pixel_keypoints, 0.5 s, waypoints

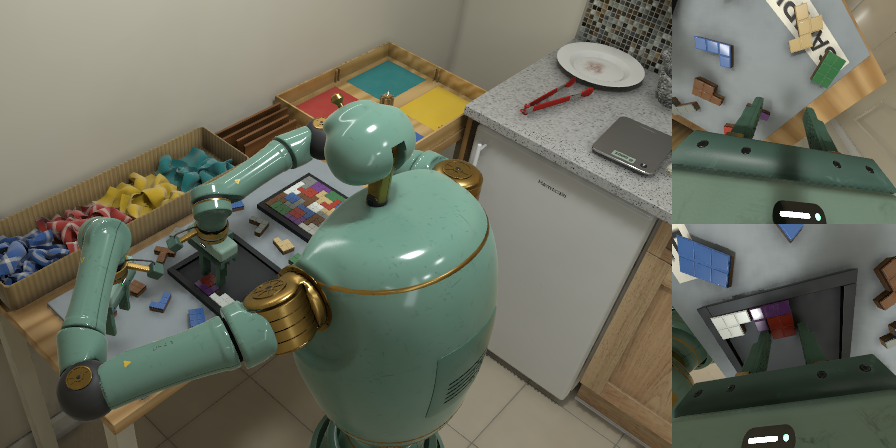R -269 112 1613, -9 74 66, -73 -50 46, 39. L -428 181 1443, -9 74 66, -19 64 -74, 56. Base. Camera 1215, 9 -74 -67

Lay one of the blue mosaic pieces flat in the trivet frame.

R376506492386576492369555493 L275573499 B500500500
